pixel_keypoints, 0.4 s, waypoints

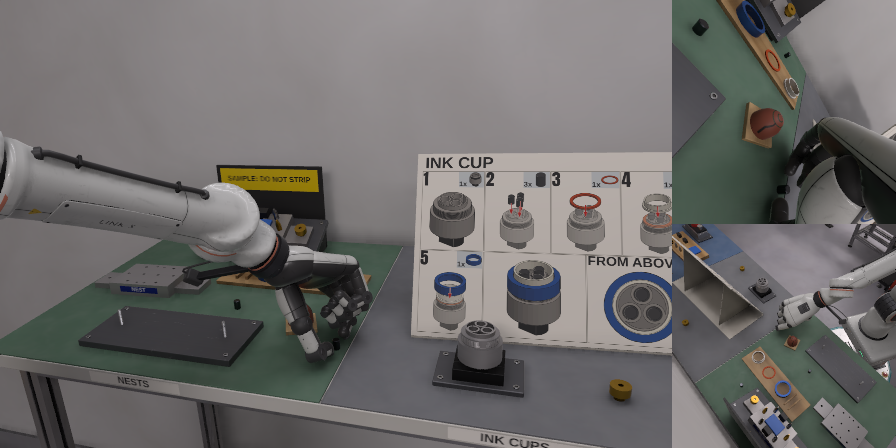R 7 193 871, 43 90 11, 46 -32 83, 19, tips 24 38 154, 24 96 156, 9 62 105, -14 57 94, -30 55 85. Camera 1350, -6 -94 -33

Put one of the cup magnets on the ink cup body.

R469579499498689501508673496t500503500i500496500m500500500r500500500l500500500
